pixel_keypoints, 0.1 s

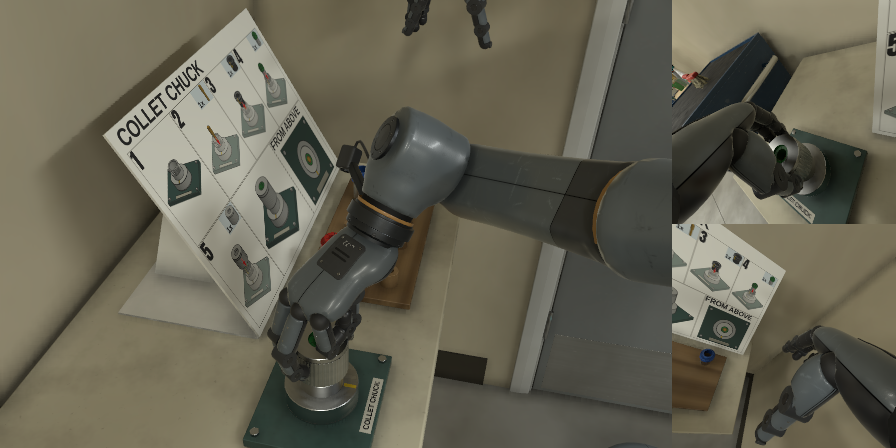R 164 -282 964, 1 81 59, -83 -32 46, 96, tips 17 -13 122, 29 106 124, 6 107 125, -18 107 121. L -15 124 677, 0 81 59, 76 -39 53, 51, tips 17 -14 124, 27 -81 125, 6 -81 125, -13 -42 57. Camera 588, -1 -81 -59

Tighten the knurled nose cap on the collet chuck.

R618111500 L483542500506661492462696509t501481497i499511499m500512498r500500500
